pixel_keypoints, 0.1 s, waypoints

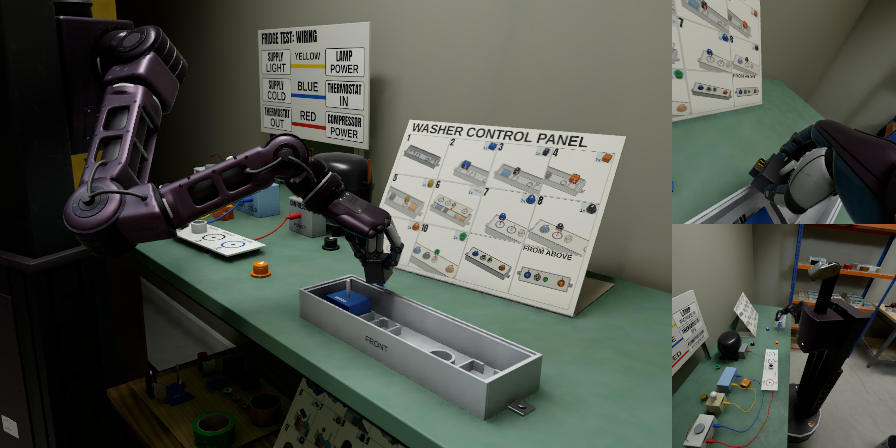R 61 53 880, 22 87 43, 92 -3 -40, 24, tips 12 21 104, 19 58 105, 5 57 105, -8 35 47, -18 35 43. Base. Camera 380, 0 -96 -26

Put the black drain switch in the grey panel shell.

R520456474534568467551570465t503533486i499483495m500483493r500499501l500500500 B500499500
